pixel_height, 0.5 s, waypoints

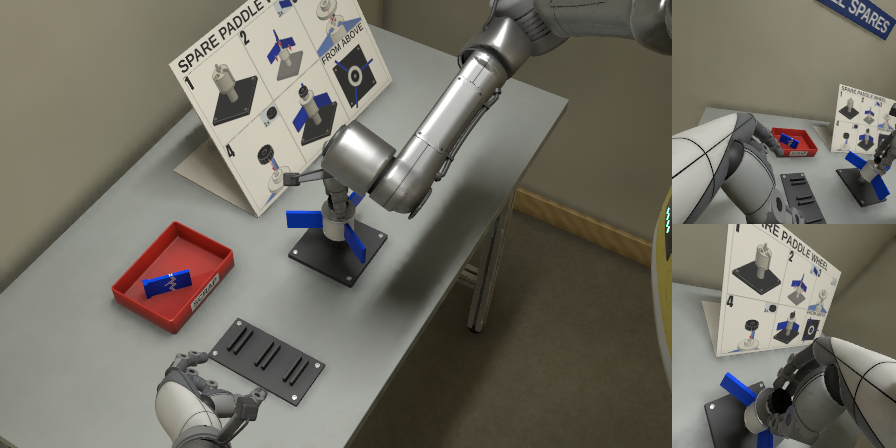R 2 1026 892, 0 100 0, -6 0 100, 29, tips 15 26 134, 28 71 135, 6 72 136, -11 46 60. L -135 970 551, 41 61 67, 85 0 -52, 50, tips 11 -6 134, 16 -96 135, 7 -47 80, -11 -44 71. Camera 1151, 0 77 63, 100 0 0

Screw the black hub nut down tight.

R337186147499500501525t498488499i499516500m500515499r500498508 L228374182500500500501t500500500m500500500r500500500
